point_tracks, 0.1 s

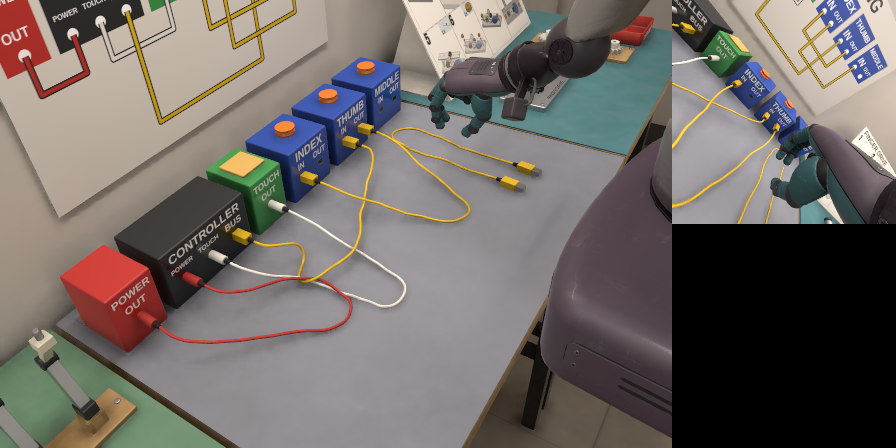R 186 -156 940, -3 51 86, -85 -47 25, 26, tips 15 27 124, 24 67 126, 7 67 125, -10 40 66, -21 39 60. Base. Camera 1394, -8 -76 -64
0: (471.7, 66.9, 0.837)
1: (467.3, 129.5, 0.934)
2: (441.3, 116.9, 0.946)
3: (0.015, 0.027, 0.124)
4: (0.024, 0.067, 0.126)
5: (0.007, 0.067, 0.125)
6: (-0.010, 0.040, 0.066)
7: (-0.021, 0.039, 0.060)
base: (0.000, 0.000, 0.000)

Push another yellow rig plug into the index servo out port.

0: (486.3, 67.5, 0.833)
1: (483.3, 127.8, 0.932)
2: (454.6, 122.0, 0.938)
3: (0.015, 0.027, 0.125)
4: (0.024, 0.068, 0.126)
6: (-0.010, 0.040, 0.065)
